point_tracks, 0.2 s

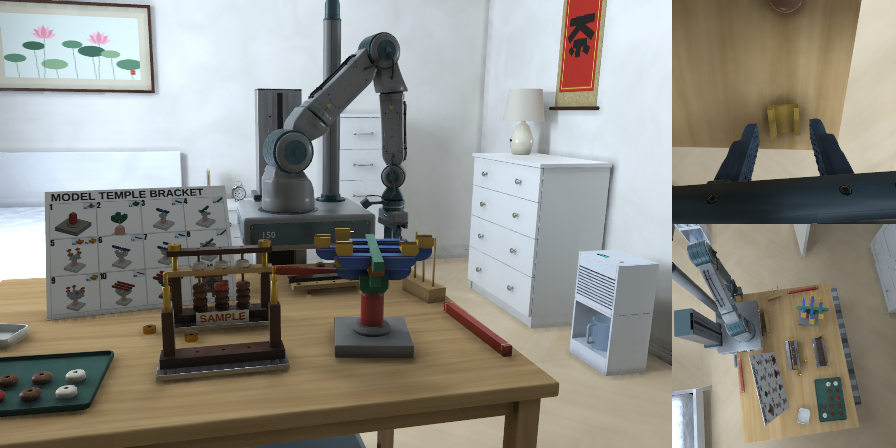R 169 76 1678, 0 98 20, -34 -19 92, 46. Base. Camera 1217, 1 -98 -20
0: (391.9, 209.2, 1.654)
1: (395.6, 250.8, 1.648)
2: (386.3, 245.7, 1.709)
base: (0.000, 0.000, 0.000)

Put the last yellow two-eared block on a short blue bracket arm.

0: (391.9, 209.6, 1.655)
1: (395.9, 251.3, 1.647)
2: (386.1, 246.0, 1.710)
